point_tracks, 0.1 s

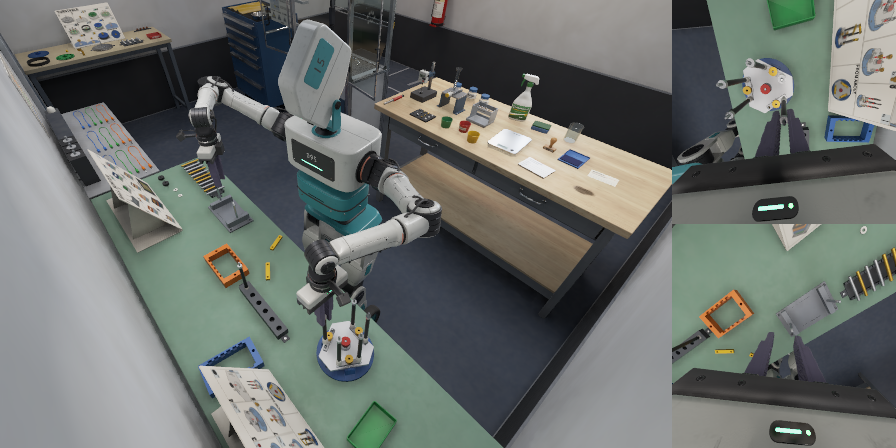R -443 -167 1328, 0 71 71, 2 -71 71, 37. L -32 256 950, 0 71 71, -71 49 -50, 14. Base. Camera 1935, 0 -70 -71
0: (210.7, 152.2, 1.243)
1: (216.7, 183.7, 1.308)
2: (220.6, 174.5, 1.348)
10: (322.0, 291.9, 0.865)
11: (318.6, 320.8, 0.941)
12: (327.7, 313.1, 0.958)
base: (0.000, 0.000, 0.000)

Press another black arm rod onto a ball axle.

0: (210.8, 152.2, 1.243)
1: (216.8, 183.7, 1.308)
2: (220.6, 174.4, 1.348)
10: (322.0, 291.8, 0.865)
11: (320.5, 319.2, 0.945)
12: (325.9, 314.6, 0.954)
